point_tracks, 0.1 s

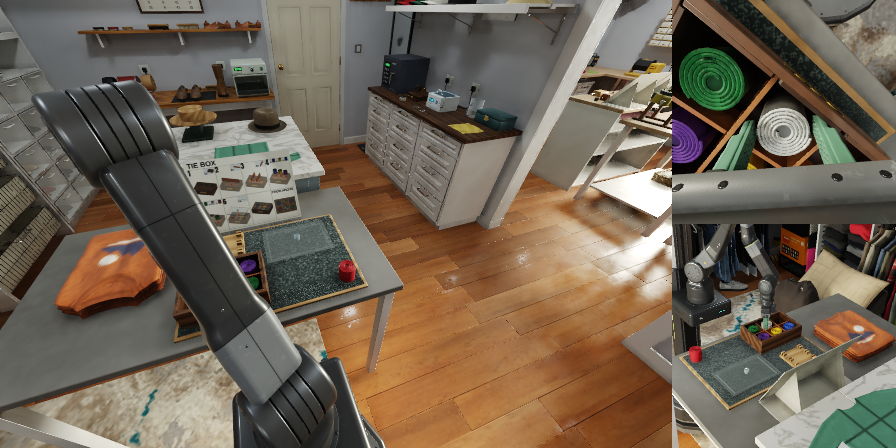R -341 206 772, 0 76 65, -44 58 -69, 60. Base. Camera 728, 0 -76 -64
0: (209.7, 265.0, 0.694)
1: (231.6, 281.2, 0.799)
2: (212.1, 301.4, 0.744)
base: (0.000, 0.000, 0.000)

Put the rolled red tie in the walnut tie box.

0: (209.4, 264.5, 0.692)
1: (231.4, 280.8, 0.797)
2: (211.8, 301.0, 0.743)
